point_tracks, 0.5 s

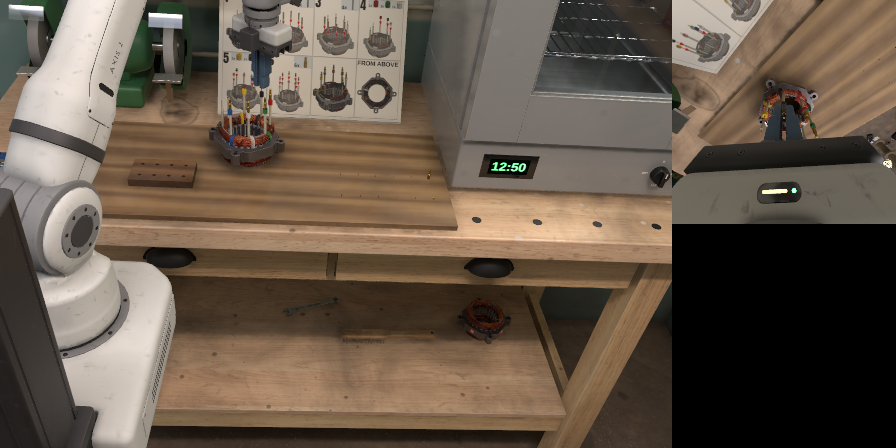R -147 -283 1288, -8 77 63, 81 42 -41, 5. Base. Camera 767, 7 -77 -63
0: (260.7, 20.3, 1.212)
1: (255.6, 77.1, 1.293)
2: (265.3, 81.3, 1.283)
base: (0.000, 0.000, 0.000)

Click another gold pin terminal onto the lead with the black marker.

0: (260.7, 25.6, 1.219)
1: (256.6, 82.2, 1.299)
2: (264.3, 85.5, 1.291)
